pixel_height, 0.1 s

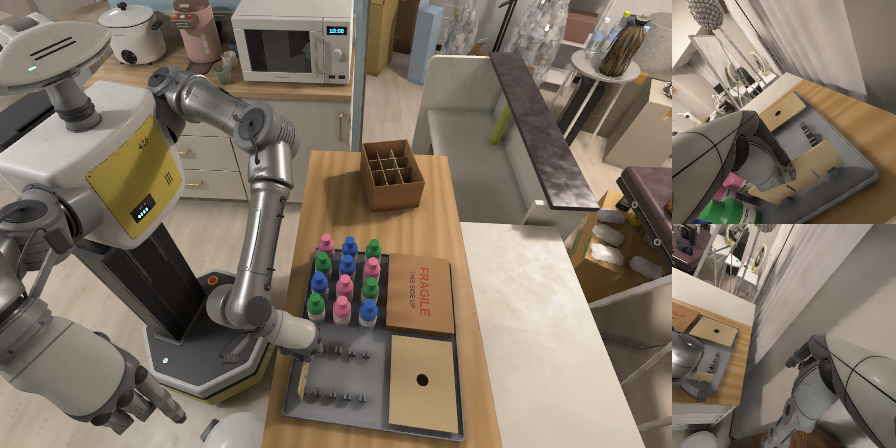R -239 470 115, 0 100 0, 88 0 -48, 71, tips 9 -10 133, 17 108 136, 6 47 81, -11 43 72. L -69 809 266, 11 99 -1, -99 11 13, 0, tips 17 -40 135, 18 -55 135, 7 -47 75, -11 -44 66. Base. Camera 900, 0 78 62, 100 0 0

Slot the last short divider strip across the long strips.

R141389430500500500501t500500500i500505499m500500501r500500500 L304351121t501493498i500500499m500500498r500499499 B500500500
